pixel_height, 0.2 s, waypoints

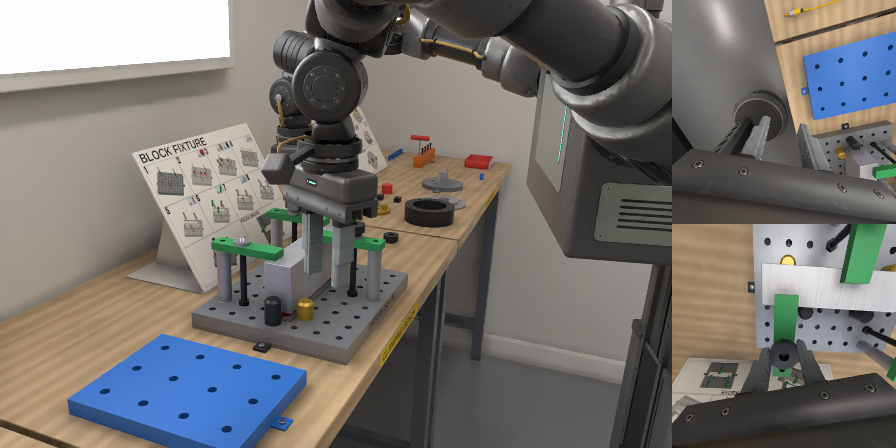R -73 346 1173, 1 100 0, -11 0 -99, 35. L -4 272 652, 0 100 0, -64 0 76, 39. Base. Camera 514, 1 32 95, 100 -3 0

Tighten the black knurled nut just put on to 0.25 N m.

R294201168500500500514 L325268242 B500500500
